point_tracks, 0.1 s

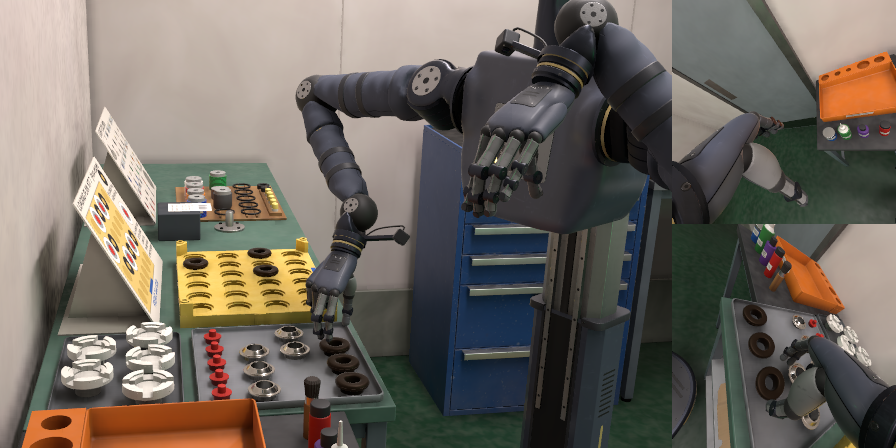R -1 192 1640, -3 96 28, -49 23 -84, 65, tips 15 7 124, 23 86 125, 6 87 126, -10 40 66, -21 39 59. L 200 -33 1033, -3 96 28, 76 -16 63, 96, tips 15 12 123, 21 -106 124, 4 -106 125, -13 -107 122, -28 -104 102. Base. Camera 1524, 3 -96 -28
0: (336.9, 264.7, 1.606)
1: (345.5, 317.9, 1.676)
2: (323.4, 332.8, 1.604)
3: (0.015, 0.007, 0.124)
4: (0.023, 0.086, 0.125)
5: (0.006, 0.087, 0.126)
6: (-0.010, 0.040, 0.066)
7: (-0.021, 0.039, 0.059)
10: (513.5, 93.1, 0.999)
11: (534.5, 188.2, 1.069)
12: (471.8, 201.7, 0.996)
13: (0.015, 0.012, 0.123)
14: (0.021, -0.106, 0.124)
15: (0.004, -0.106, 0.125)
16: (-0.013, -0.107, 0.122)
17: (-0.028, -0.104, 0.102)
base: (0.000, 0.000, 0.000)

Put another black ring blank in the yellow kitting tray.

0: (336.5, 274.8, 1.611)
1: (345.1, 327.4, 1.681)
2: (323.2, 342.7, 1.610)
5: (0.006, 0.086, 0.126)
6: (-0.010, 0.040, 0.065)
10: (513.3, 93.2, 0.999)
11: (534.3, 188.4, 1.069)
12: (471.5, 201.9, 0.996)
